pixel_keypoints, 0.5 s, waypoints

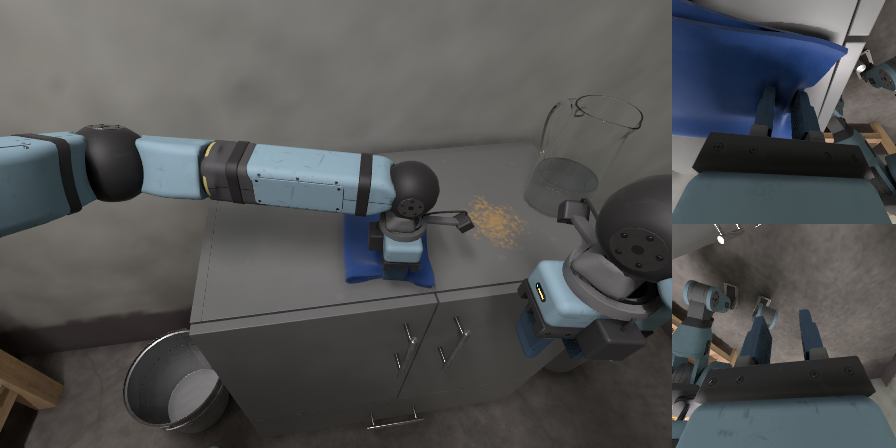R 232 122 365, 0 69 73, 100 4 -3, 36. L 99 72 582, 0 68 73, -4 73 -68, 23. Camera 1291, 0 -68 -73

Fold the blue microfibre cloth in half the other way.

R779570503686664502738668502 L565489505556572512555552496
